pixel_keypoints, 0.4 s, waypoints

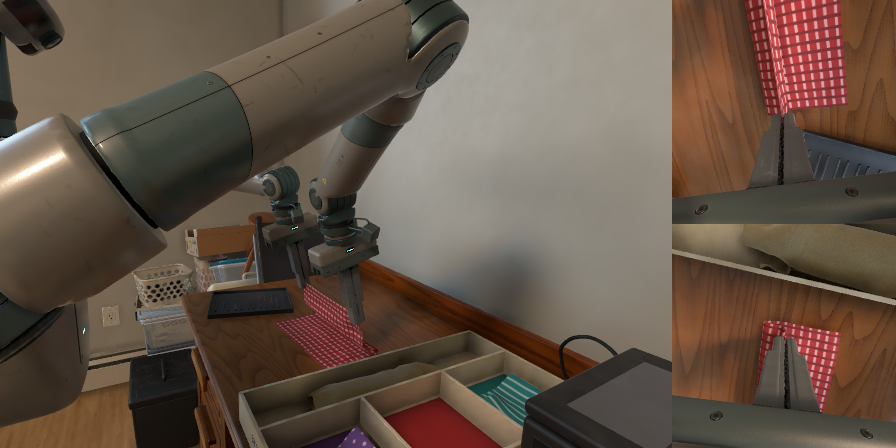R 41 186 780, 18 94 30, -83 31 -46, 2. L -82 147 977, 18 94 30, -83 31 -46, 2. Base. Camera 423, 2 -98 -18

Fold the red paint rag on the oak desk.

R484593472507664482500671486 L436551476451614487456609483 B500500500
